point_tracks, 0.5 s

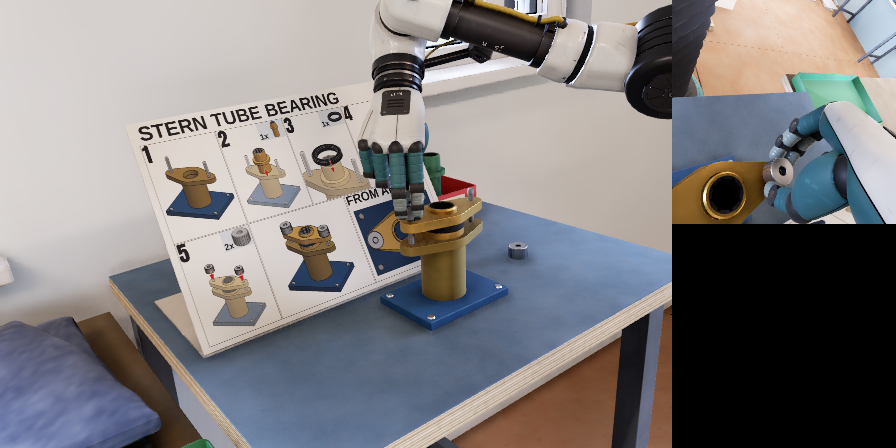R 90 -24 724, 9 94 34, -20 35 -91, 20, tips 15 29 124, 24 63 125, 7 64 125, -10 43 56, -22 42 51. Base. Camera 383, -9 -93 -34
0: (404.9, 103.7, 0.684)
1: (410.8, 198.0, 0.742)
2: (407.9, 208.4, 0.706)
3: (0.015, 0.029, 0.124)
4: (0.024, 0.063, 0.125)
5: (0.007, 0.064, 0.125)
6: (-0.010, 0.043, 0.056)
7: (-0.022, 0.042, 0.051)
base: (0.000, 0.000, 0.000)

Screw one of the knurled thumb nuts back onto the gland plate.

0: (405.1, 105.2, 0.684)
1: (413.6, 201.3, 0.735)
2: (405.4, 207.7, 0.715)
3: (0.017, 0.044, 0.119)
4: (0.023, 0.055, 0.123)
5: (0.006, 0.057, 0.122)
7: (-0.021, 0.041, 0.051)
